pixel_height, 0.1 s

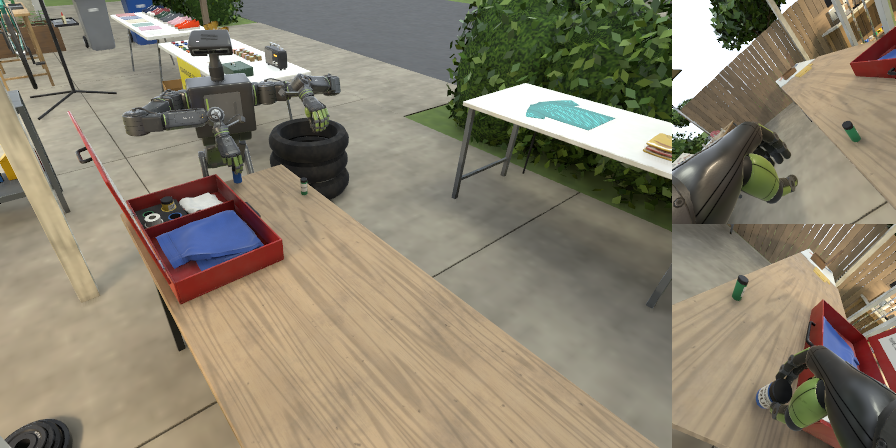R -414 804 1521, 0 100 0, 56 0 -83, 29, tips 15 23 124, 24 67 126, 6 67 125, -10 41 57, -22 41 52. L -83 685 1662, 17 94 -29, -49 34 80, 24, tips 15 -27 125, 21 -66 125, 4 -66 125, -12 -67 122, -28 -68 110. Base. Camera 890, 0 58 81, 100 0 0

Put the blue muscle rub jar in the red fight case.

R233161121500501500485t502518495i499490498m500493497r500500500l500500500 L315128205500500500499t500500500i500500499m500500500r500500500l500500500 B500500500
